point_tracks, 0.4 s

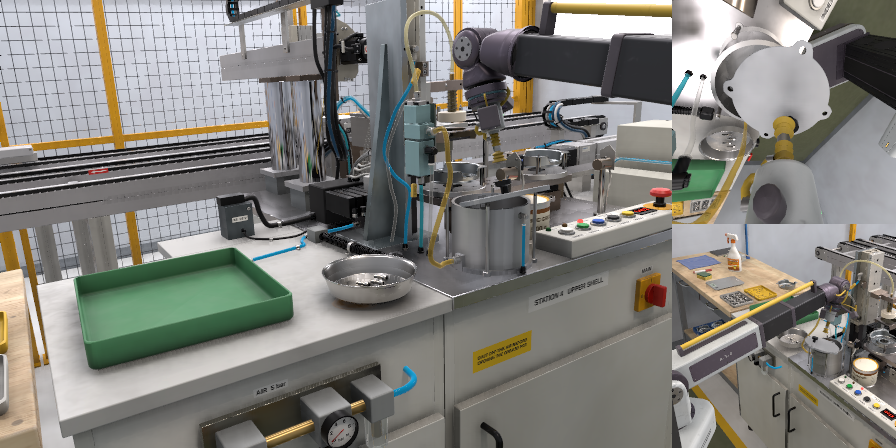R 276 -105 944, 19 98 1, 91 -18 -38, 40. Camera 338, -6 -97 -26
0: (485.0, 90.6, 0.943)
1: (480.6, 164.4, 0.955)
2: (516.9, 156.7, 0.933)

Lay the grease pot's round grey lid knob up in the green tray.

0: (485.3, 110.5, 0.948)
1: (481.6, 183.7, 0.959)
2: (517.7, 176.1, 0.937)
